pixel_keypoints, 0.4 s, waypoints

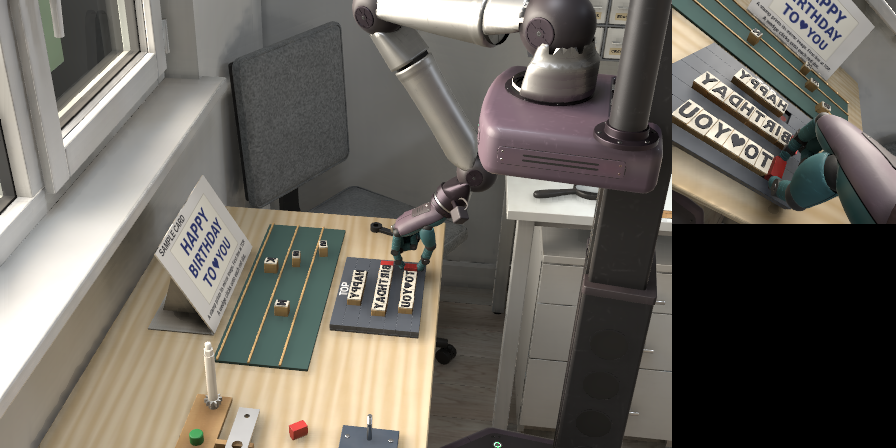R 149 80 1729, 0 86 51, -99 -7 12, 10, tips 15 29 124, 15 64 125, 7 45 62, -10 42 56, -22 42 51. Base. Camera 986, 0 -86 -51

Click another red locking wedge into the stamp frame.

R576484501578562502568562501t502520493i503480493m500500500r500499501l500500500 B500500500
